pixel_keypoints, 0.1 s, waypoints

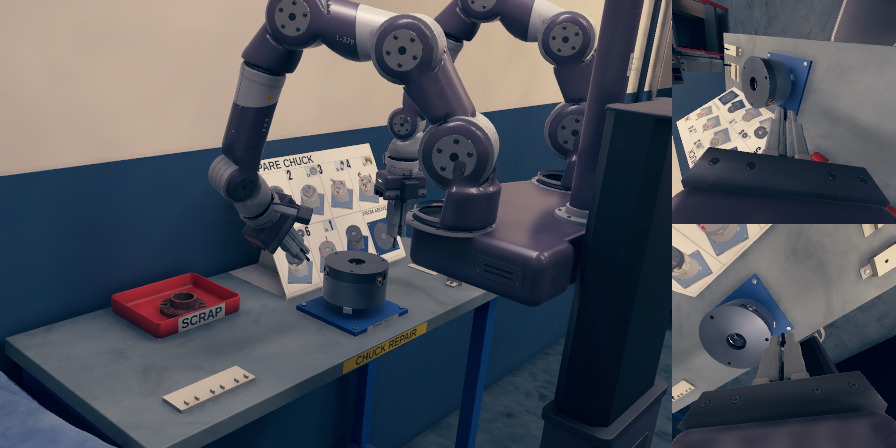R 124 13 1467, -7 95 31, 91 -7 41, 9. L -68 49 1293, 42 54 73, -52 80 -30, 4. Base. Camera 616, 7 -95 -30

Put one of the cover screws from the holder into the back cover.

R554430486546518485552514487 L430484500459545501464532500
